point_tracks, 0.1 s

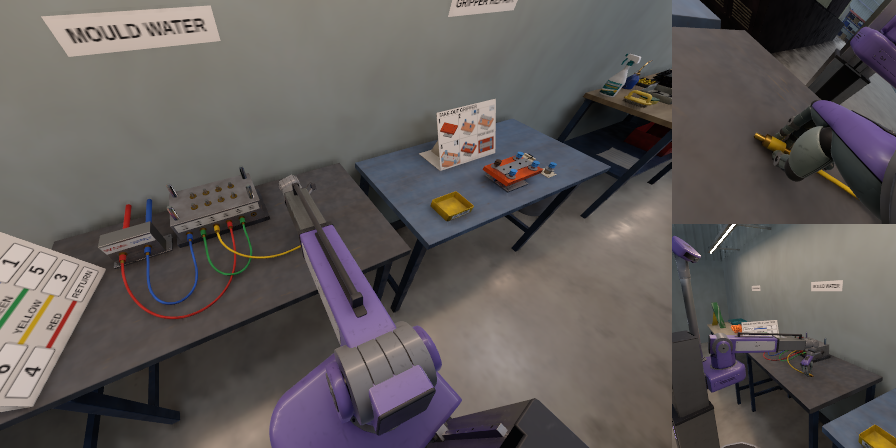R -72 36 1032, 9 59 80, 62 59 -51, 11, tips 15 36 121, 25 63 123, 6 61 122, -8 29 69, -17 30 60. Base. Camera 808, 0 -67 -75
0: (313.0, 213.6, 0.936)
1: (315.5, 229.4, 1.040)
2: (319.9, 234.0, 1.024)
3: (0.015, 0.036, 0.121)
4: (0.025, 0.063, 0.123)
5: (0.006, 0.061, 0.122)
6: (-0.008, 0.029, 0.069)
7: (-0.017, 0.030, 0.060)
base: (0.000, 0.000, 0.000)

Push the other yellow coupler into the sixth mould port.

0: (313.0, 213.8, 0.937)
1: (316.2, 230.3, 1.038)
2: (319.0, 233.2, 1.028)
3: (0.019, 0.063, 0.108)
4: (0.021, 0.047, 0.118)
5: (0.005, 0.048, 0.116)
6: (-0.008, 0.029, 0.064)
7: (-0.017, 0.030, 0.058)
